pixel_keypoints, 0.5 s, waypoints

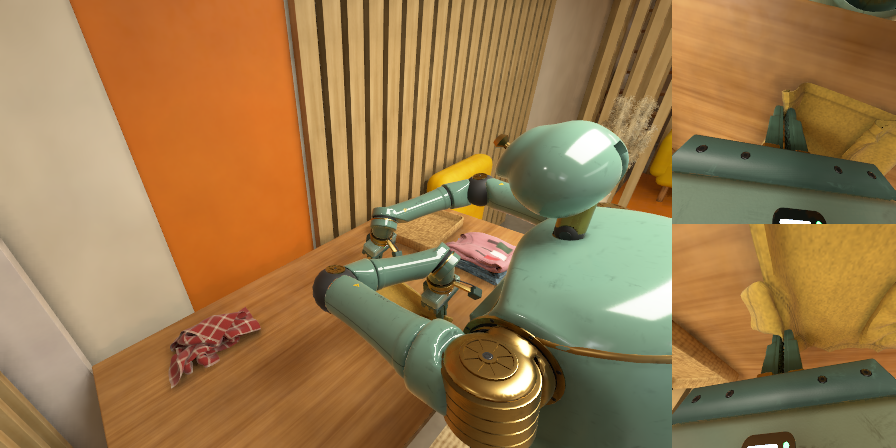R 138 129 1069, -2 68 74, -73 49 -48, 4. L 296 251 876, 21 77 60, -72 54 -44, 5. Base. Camera 1477, -6 -87 -50

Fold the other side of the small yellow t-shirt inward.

R533533458531556471528560476 L592603467595643479601629479 B500500500
